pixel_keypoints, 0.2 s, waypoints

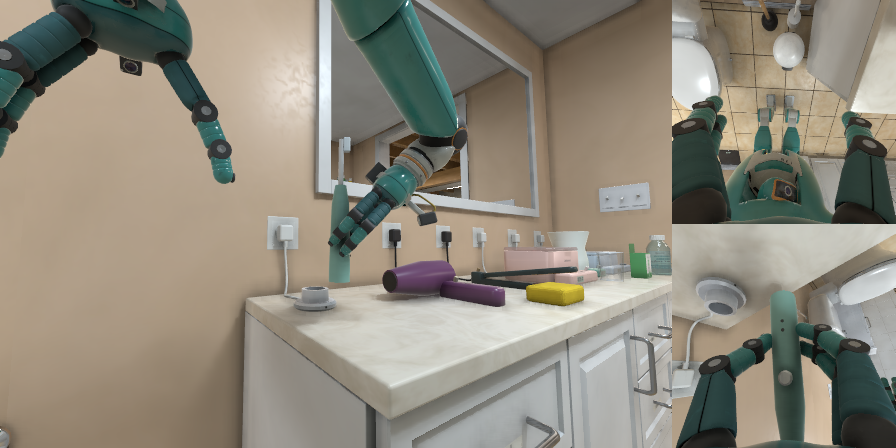R 11 30 437, -68 73 -3, -6 -9 -99, 22, tips 0 -19 144, 12 20 146, -12 20 146. L -167 -55 218, 0 100 -7, 84 4 54, 126, tips 0 75 145, 12 -74 147, -12 -74 147. Camera 123, 0 -100 7

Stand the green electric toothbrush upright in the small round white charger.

R540454598495529589492528629t500527487i500478491m500478491 L295180501385415501148365501
